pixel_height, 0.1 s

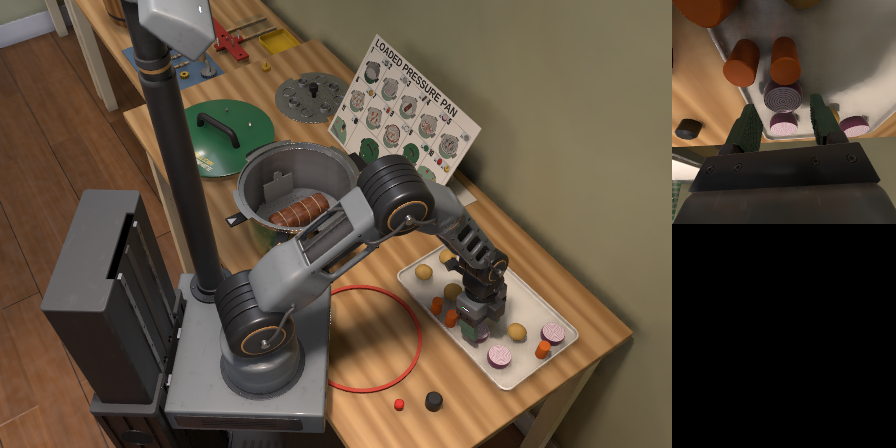R 300 1203 723, 11 98 -13, 76 0 65, 60. Base. Camera 1254, 0 77 64, 100 0 0

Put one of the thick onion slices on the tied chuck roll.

R478326030500500500500 B500500500
